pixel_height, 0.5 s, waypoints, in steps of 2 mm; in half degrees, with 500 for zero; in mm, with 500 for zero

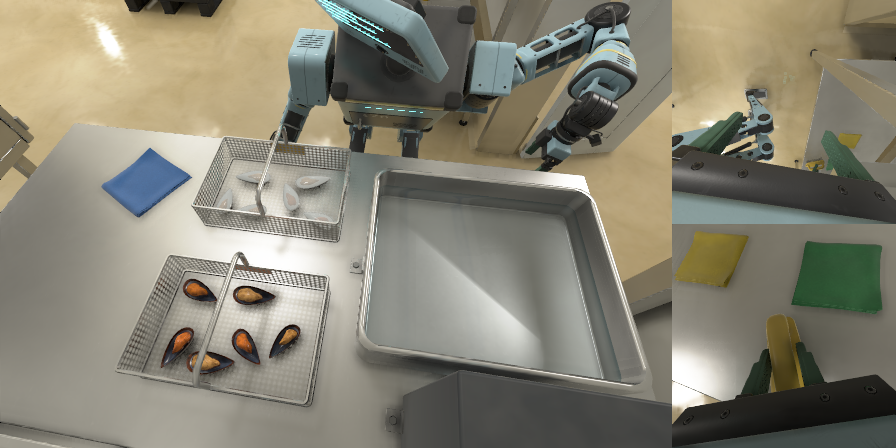R -246 1153 483, 19 82 -55, -95 0 -32, 34. L 559 724 645, -20 98 7, -33 -1 -94, 110. Camera 1514, -1 85 52, 100 1 0

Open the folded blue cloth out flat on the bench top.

R273269190500500500526 L529164395
